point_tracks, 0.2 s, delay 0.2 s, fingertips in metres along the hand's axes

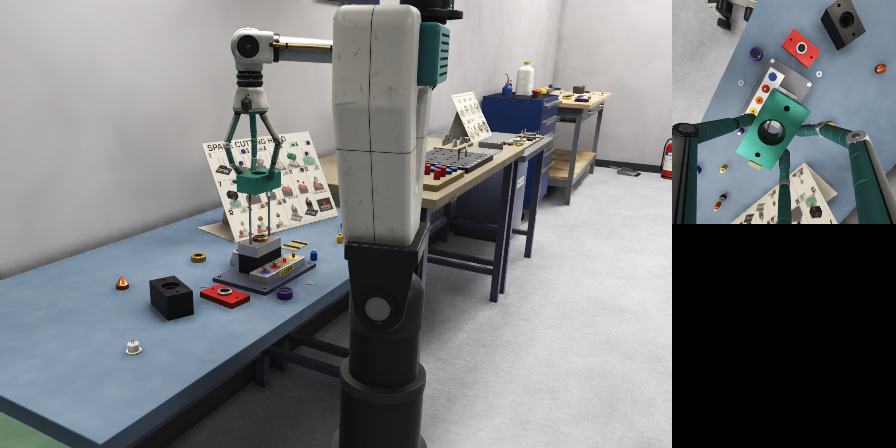R -198 -119 1408, -1 96 29, -88 -15 45, 51, tips 0 -49 199, 17 14 198, -21 13 198. Base. Camera 548, 3 -96 -29
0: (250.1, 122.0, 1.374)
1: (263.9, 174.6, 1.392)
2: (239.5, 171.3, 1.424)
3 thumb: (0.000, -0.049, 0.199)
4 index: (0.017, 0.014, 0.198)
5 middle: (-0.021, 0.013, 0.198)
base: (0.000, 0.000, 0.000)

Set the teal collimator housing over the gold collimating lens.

0: (250.1, 125.6, 1.376)
1: (261.3, 177.6, 1.398)
2: (242.2, 175.0, 1.423)
3 thumb: (0.000, -0.021, 0.195)
4 index: (0.014, -0.007, 0.193)
5 middle: (-0.019, -0.005, 0.195)
